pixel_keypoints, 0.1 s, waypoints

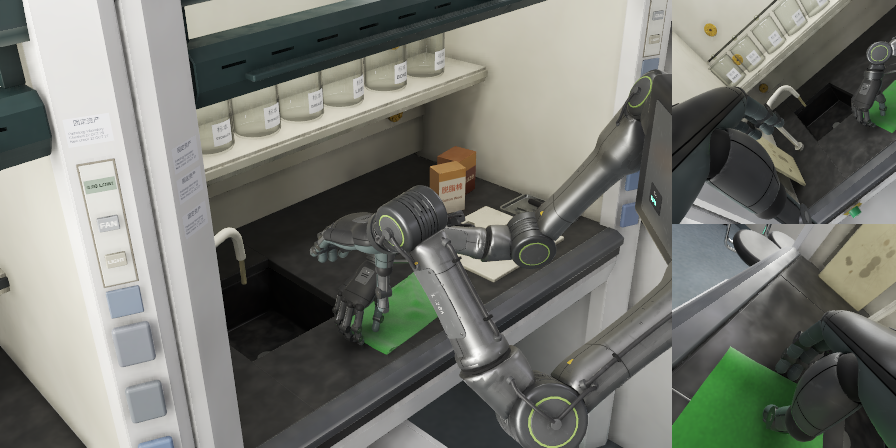R 72 252 1838, 4 89 46, -69 36 -63, 42, tips 18 26 148, 25 85 149, 5 86 149, -15 86 145, -33 89 130. L 41 86 1290, -9 76 64, 51 59 -62, 114, tips 18 13 147, 25 -124 148, 5 -125 149, -15 -125 145, -33 -123 122. Camera 1117, -5 -88 -47

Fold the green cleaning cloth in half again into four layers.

R529595501539650502520670499t500500500i500500500m500499500r500501500l500500500 L532493500546615500503540500i500500500
